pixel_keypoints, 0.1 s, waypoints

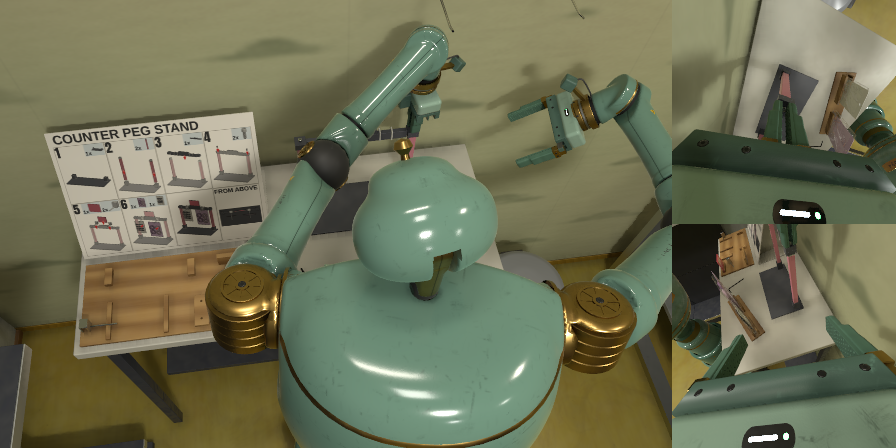R 378 -177 1268, -82 29 50, 1 -86 51, 110. L 164 -210 1290, 0 52 86, 29 82 -49, 7. Base. Camera 1232, 0 -51 -86

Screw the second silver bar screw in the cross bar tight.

R739339500 L583290499580359498573341501 B500500500
